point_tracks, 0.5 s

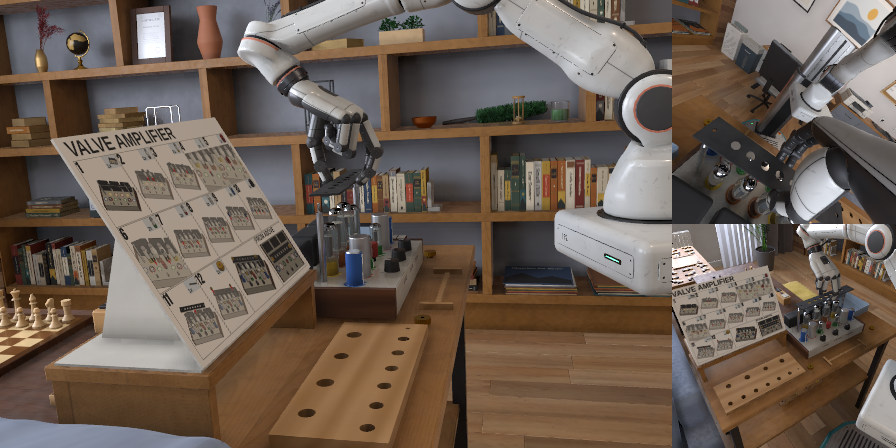R 15 -95 1307, 7 98 19, 97 -2 -26, 48, tips 21 34 176, 34 103 178, 9 103 178, -14 60 80, -31 60 72. Base. Camera 1178, -6 -98 -20
0: (338.4, 113.2, 1.284)
1: (326.2, 175.5, 1.315)
2: (359.7, 174.1, 1.298)
3: (0.021, 0.034, 0.176)
4: (0.034, 0.103, 0.178)
5: (0.009, 0.103, 0.178)
6: (-0.014, 0.060, 0.080)
7: (-0.031, 0.060, 0.072)
base: (0.000, 0.000, 0.000)

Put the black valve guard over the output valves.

0: (331.7, 119.9, 1.289)
1: (322.5, 181.5, 1.320)
2: (348.5, 180.8, 1.306)
3: (0.024, 0.062, 0.169)
4: (0.032, 0.089, 0.175)
5: (0.008, 0.090, 0.173)
6: (-0.014, 0.060, 0.079)
